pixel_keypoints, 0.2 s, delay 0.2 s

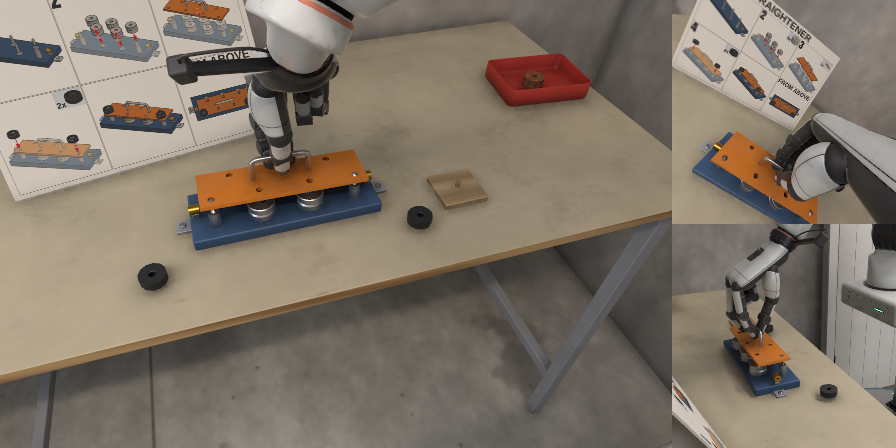R -76 -87 663, 1 71 71, -27 -68 68, 0, tips 21 61 175, 34 75 177, 8 74 177, -14 61 79, -31 59 72. Camera 507, 0 -70 -72

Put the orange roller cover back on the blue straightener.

R434283502445410502442397502t504522490i497487495m499488494r500500500l501500501
